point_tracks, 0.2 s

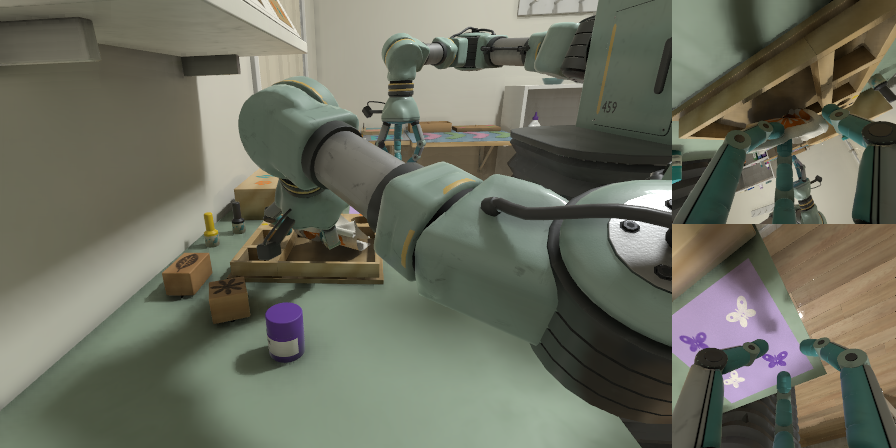R 158 -161 913, 4 94 35, 89 -19 41, 42, tips 0 -29 146, 25 15 146, -25 14 146. L -20 7 554, 9 41 91, -100 0 10, 33, tips 0 56 146, 8 -4 146, -8 -4 146. Base. Camera 261, -3 -94 -35
0: (399.4, 108.4, 0.871)
1: (387.8, 160.1, 0.900)
2: (408.2, 157.3, 0.925)
3: (0.000, -0.029, 0.146)
4: (0.025, 0.015, 0.146)
5: (-0.025, 0.014, 0.146)
10: (309.6, 188.4, 0.445)
11: (304.4, 227.6, 0.557)
12: (339.0, 227.6, 0.552)
13: (0.000, 0.056, 0.146)
14: (0.008, -0.004, 0.146)
15: (-0.008, -0.004, 0.146)
base: (0.000, 0.000, 0.000)

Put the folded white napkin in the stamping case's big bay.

0: (399.3, 108.4, 0.871)
1: (387.7, 160.2, 0.900)
2: (408.3, 157.3, 0.926)
4: (0.025, 0.015, 0.147)
5: (-0.026, 0.015, 0.146)
10: (309.3, 188.8, 0.445)
11: (305.4, 228.4, 0.556)
12: (337.5, 228.4, 0.551)
14: (0.005, -0.003, 0.145)
15: (-0.005, -0.003, 0.145)
